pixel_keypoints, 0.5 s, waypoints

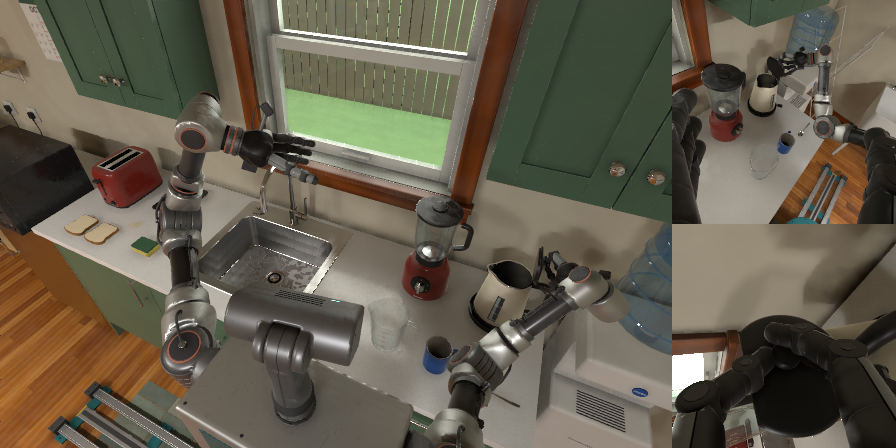R 621 119 1115, -3 -27 96, 28 92 26, 16, tips 0 -15 144, 23 -5 142, 0 18 147, -23 78 145. L -61 -130 828, 92 25 31, 14 52 -84, 126, tips 0 76 145, 23 -74 147, 0 -74 147, -23 -74 147. Base. Camera 1128, -1 -75 -66

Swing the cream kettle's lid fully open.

R735584500709549500711569501t500496501i500504501m500504500r500500501 L417384500 B500500500
